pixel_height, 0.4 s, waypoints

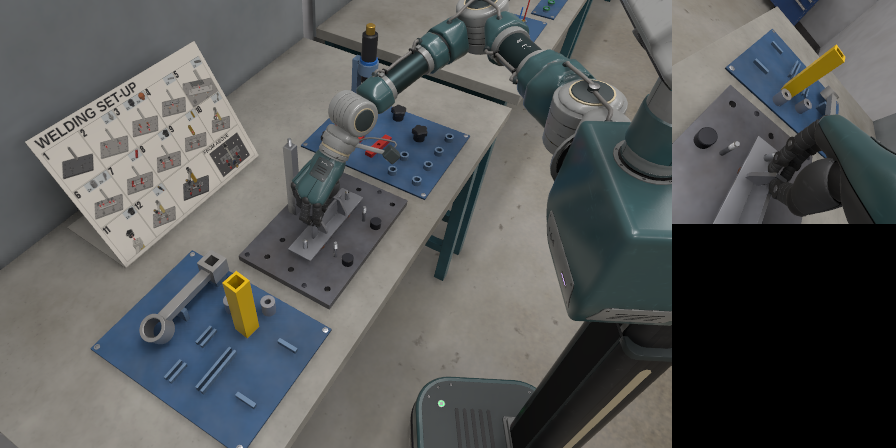R -34 778 691, -13 99 5, -54 -3 -84, 2, tips 15 37 124, 25 54 126, 6 54 126, -10 42 56, -22 42 51. Base. Camera 860, 0 76 65, 100 -1 0

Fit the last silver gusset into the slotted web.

R316217081500500500514t500491500i500511500m500510500r500499502l500499502 B500500500
